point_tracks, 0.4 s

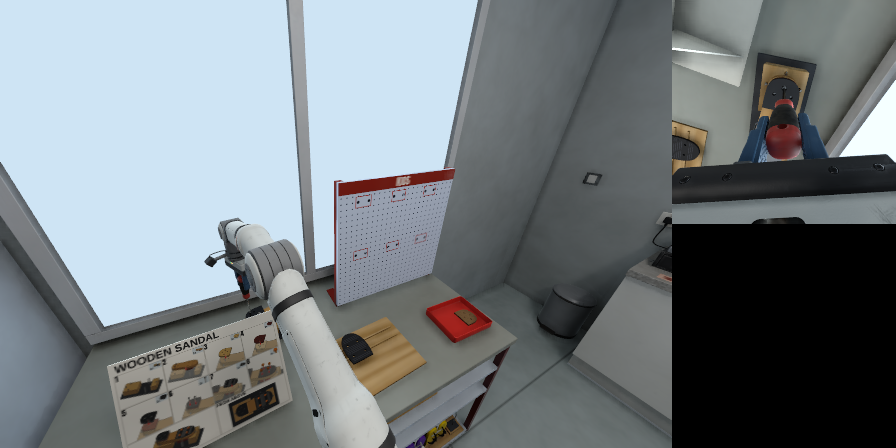R -340 221 835, -1 90 43, -80 -26 54, 31. Base. Camera 843, 0 -90 -43
0: (236.9, 255.7, 0.783)
1: (246.8, 285.9, 0.821)
2: (238.8, 280.3, 0.848)
base: (0.000, 0.000, 0.000)

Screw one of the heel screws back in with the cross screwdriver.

0: (237.3, 257.1, 0.785)
1: (246.4, 286.7, 0.826)
2: (239.9, 282.0, 0.848)
